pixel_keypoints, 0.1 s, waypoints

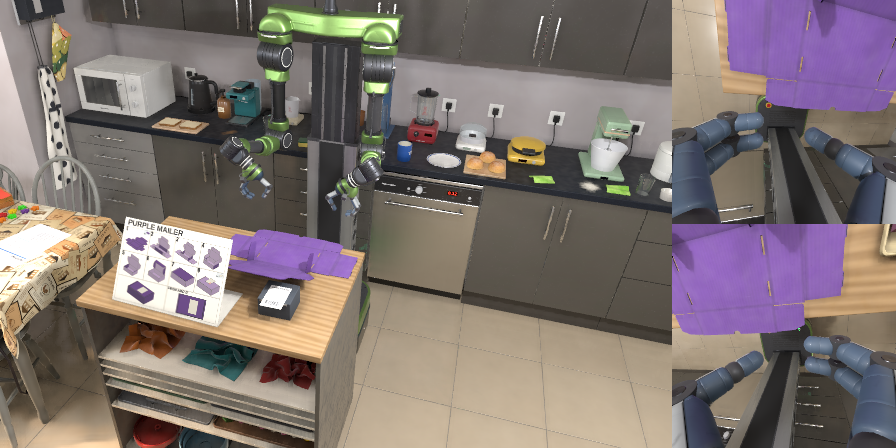R -326 -108 2211, 13 89 45, -94 -3 33, 40, tips 0 -29 130, 12 28 131, -12 28 131. L 19 -45 2132, -21 82 53, -94 -31 10, 40, tips 0 29 129, 12 -28 130, -12 -28 130. Base. Camera 1249, 4 -85 -52

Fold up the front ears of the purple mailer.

R416435511429474510414474512t500500500i500500500m500500500 L509459512497493511508499511t500500500i500500500m500500500 B500500500
